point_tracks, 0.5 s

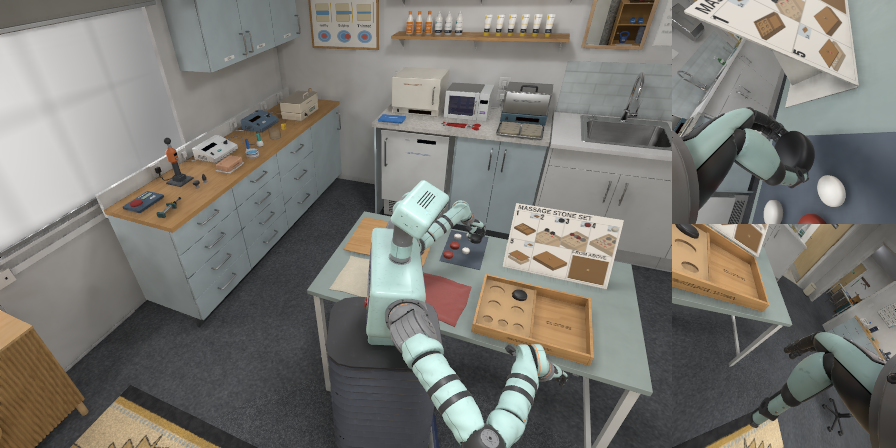R 615 475 1192, 7 82 57, 96 -20 18, 81, tips 13 -10 103, 18 89 104, 3 90 105. L 674 64 1950, 6 81 58, -95 23 -22, 49, tips 13 -8 105, 18 -70 105, 3 -70 105. Base. Camera 1296, -6 -82 -57
0: (553.7, 358.5, 1.124)
1: (528.9, 388.9, 1.183)
2: (558.6, 379.5, 1.201)
3: (0.013, -0.010, 0.103)
4: (0.018, 0.089, 0.104)
5: (0.003, 0.090, 0.105)
10: (478.4, 215.8, 1.881)
11: (468.6, 238.0, 1.943)
12: (481.1, 234.6, 1.958)
13: (0.013, -0.008, 0.105)
14: (0.018, -0.070, 0.105)
15: (0.003, -0.070, 0.105)
base: (0.000, 0.000, 0.000)

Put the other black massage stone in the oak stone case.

0: (553.7, 358.5, 1.124)
1: (528.9, 388.9, 1.183)
2: (558.7, 379.5, 1.201)
10: (487.3, 229.8, 1.785)
11: (478.1, 252.5, 1.847)
12: (488.5, 249.6, 1.859)
13: (0.014, -0.026, 0.103)
14: (0.017, -0.058, 0.104)
15: (0.003, -0.064, 0.104)
